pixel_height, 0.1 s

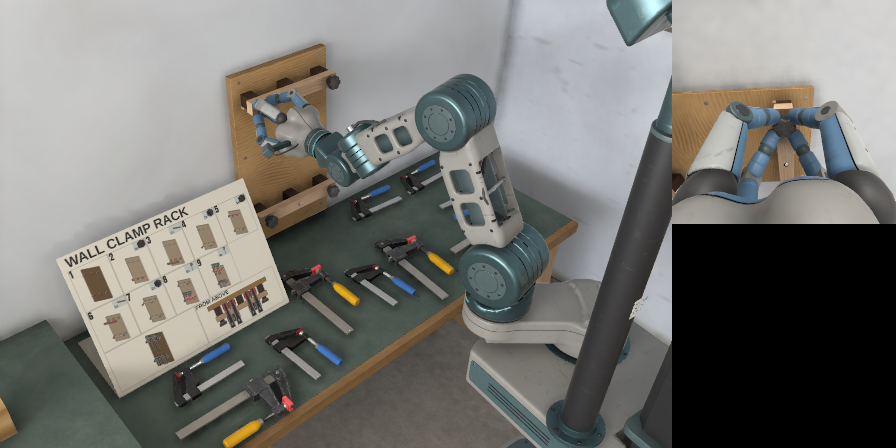R -142 705 1295, -66 0 75, 56 -67 49, 23, tips 0 -21 157, 21 0 157, 0 22 157, -21 0 157. Base. Camera 1119, 0 61 79, 100 0 0

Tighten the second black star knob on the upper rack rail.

R265110414494500507485t500511495i482500491m500482491r518500491 B500500500
